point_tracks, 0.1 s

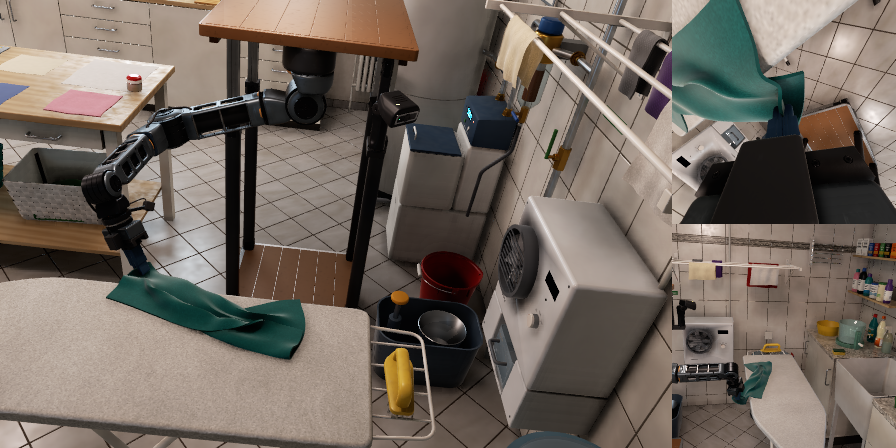R -483 111 1352, 29 89 36, -84 6 53, 3. Camera 1769, 11 -83 -55
0: (120.0, 225.1, 1.308)
1: (143.9, 267.6, 1.346)
2: (137.9, 267.7, 1.358)

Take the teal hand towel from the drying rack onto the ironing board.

0: (117.1, 234.2, 1.308)
1: (140.6, 276.6, 1.346)
2: (135.3, 276.6, 1.357)
